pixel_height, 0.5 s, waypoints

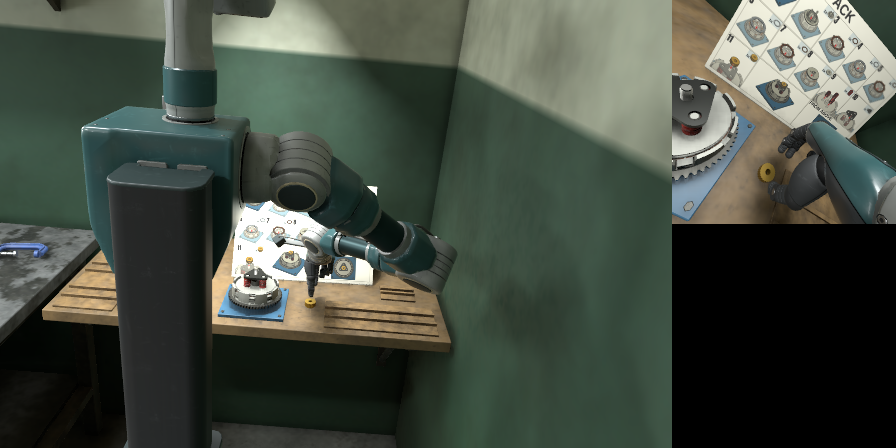R -4 700 1246, 1 100 0, 1 0 100, 43, tips 15 18 124, 23 76 125, 6 76 125, -10 40 66, -21 39 60. Base. Camera 757, 3 38 92, 100 -9 0

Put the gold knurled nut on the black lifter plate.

R309298016500500500499t500500500i500501500m500499500r499500500l501500500 B500500500
